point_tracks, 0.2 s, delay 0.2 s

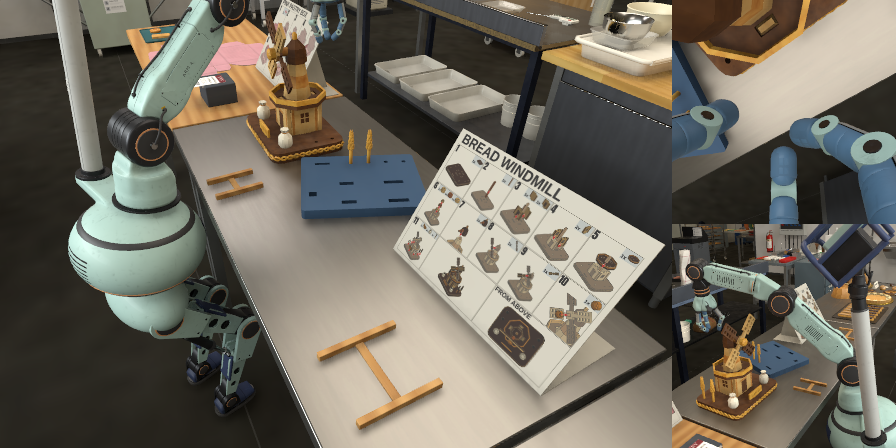R -20 -550 1350, 7 84 53, 65 -45 62, 29, tips 0 -41 146, 12 7 146, -11 6 146. Base. Camera 690, 0 -79 -61
0: (324.7, -11.3, 1.286)
1: (322.6, 36.1, 1.335)
2: (333.7, 32.8, 1.365)
3: (0.000, -0.041, 0.146)
4: (0.012, 0.007, 0.146)
5: (-0.011, 0.006, 0.146)
base: (0.000, 0.000, 0.000)

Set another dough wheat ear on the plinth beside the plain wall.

0: (352.0, -3.3, 1.208)
1: (347.6, 46.6, 1.261)
2: (357.1, 42.3, 1.295)
5: (-0.012, 0.006, 0.146)
